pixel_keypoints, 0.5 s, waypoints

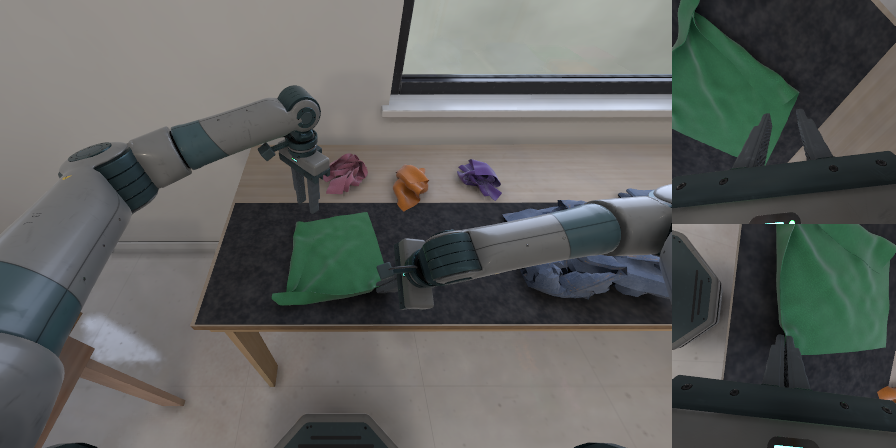R 111 150 664, -26 38 89, 0 -92 39, 2. L -75 -56 743, -1 66 75, -70 -54 46, 40. Base. Head 0 49. Camera 627, 0 -66 -75

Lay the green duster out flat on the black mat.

R570576500546597502545588498 L466430527470469530472493516 B500500500
